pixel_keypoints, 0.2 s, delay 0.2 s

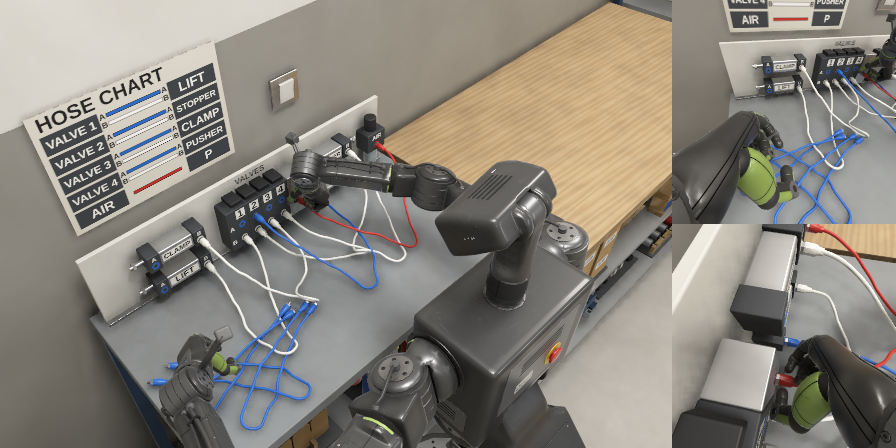R -98 -56 1594, -53 48 70, 77 -8 64, 11, tips 17 28 106, 17 66 107, 6 43 71, -10 40 63, -21 39 56. L -207 252 1156, 46 26 85, 71 47 -53, 14, tips 17 -26 106, 17 -67 107, 6 -44 75, -10 -40 66, -21 -39 59. Base. Camera 1147, -4 -71 -70

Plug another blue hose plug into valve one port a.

R490426488460464486473462490t500497500i500501500m500501503r500500503l501500503 L354703502389715514371707507t500500499i499500500m500500500r500500500l500500500 B500500500
